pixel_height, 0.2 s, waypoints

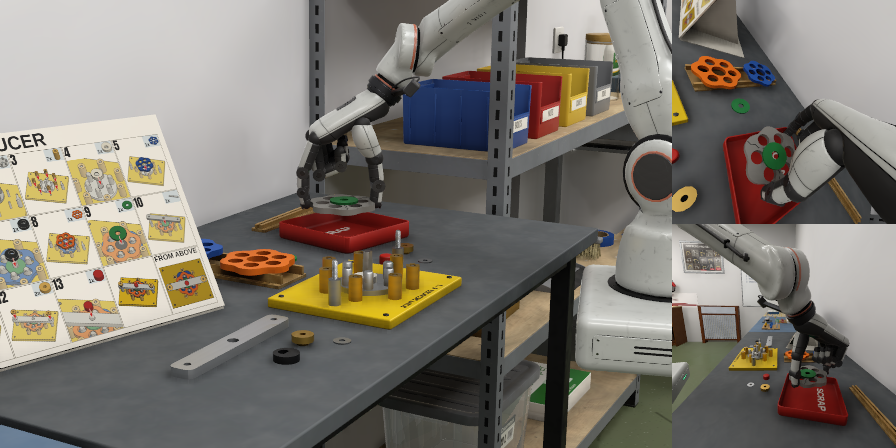R 6 426 1935, 1 100 -2, -100 1 -3, 71, tips 22 2 177, 21 125 178, 9 64 89, -15 60 80, -31 59 73. Base. Camera 501, 0 24 97, 100 0 0

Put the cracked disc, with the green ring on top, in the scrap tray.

R337205058501498500485t501527500i502475499m500500500r500500500l501499501 B500500500
